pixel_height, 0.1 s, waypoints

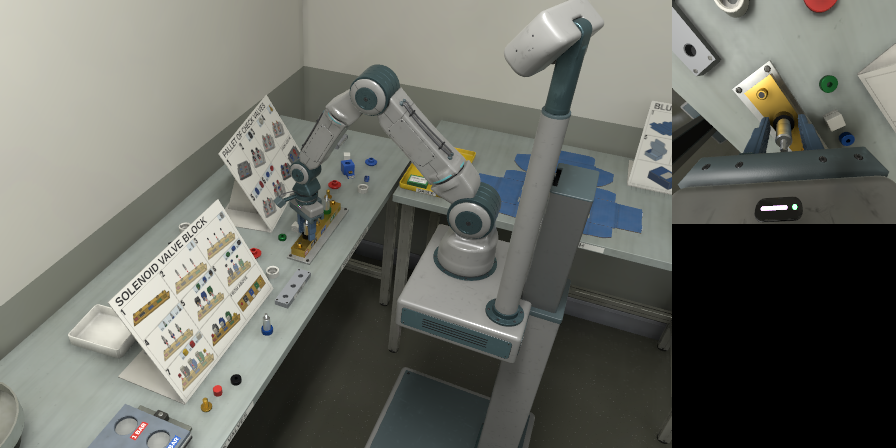R -73 1096 1418, 0 100 1, -61 0 79, 40. Base. Camera 1148, 1 60 80, 100 -1 0

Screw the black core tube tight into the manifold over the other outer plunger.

R306231052500438500500 B500500500
